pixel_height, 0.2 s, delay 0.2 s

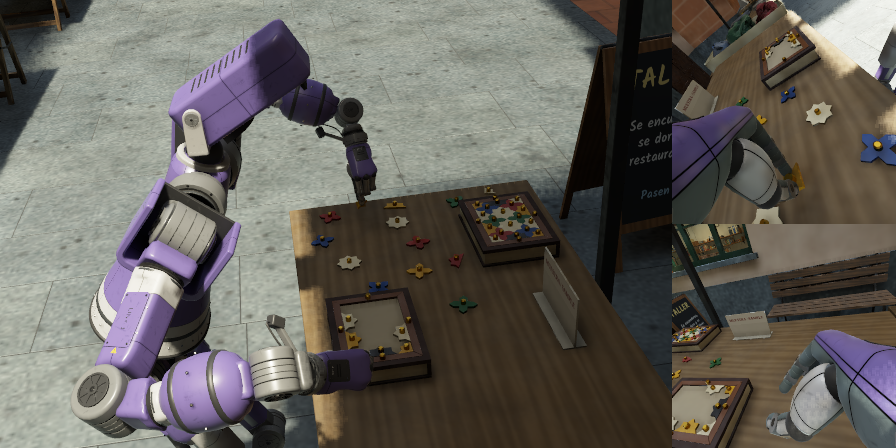R -59 923 1070, -2 70 71, 100 0 2, 15, tips 15 26 124, 15 68 125, 6 44 74, -10 40 66. L -26 1038 1854, 0 100 1, -27 -1 96, 1, tips 15 -35 124, 16 -57 126, 6 -45 63, -10 -43 56. Base. Camera 1135, -4 51 86, 100 9 0

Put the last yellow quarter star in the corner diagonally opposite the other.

R348366212500500500499t500500500i500500500m500500500r500500500 L357214099499502500499t501491498i502509497m500500500r500500501 B500500500
